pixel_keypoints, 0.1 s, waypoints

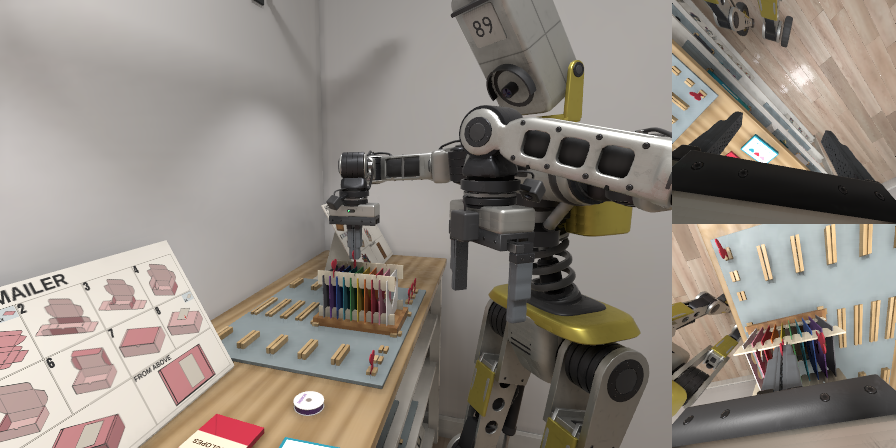R 45 71 972, 2 98 17, -94 -4 35, 1. L 195 93 534, 2 98 17, 27 16 -95, 110. Base. Camera 441, -2 -98 -17

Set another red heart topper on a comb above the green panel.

R517470508520545508515544506 L652469499682632501620582500 B500500500
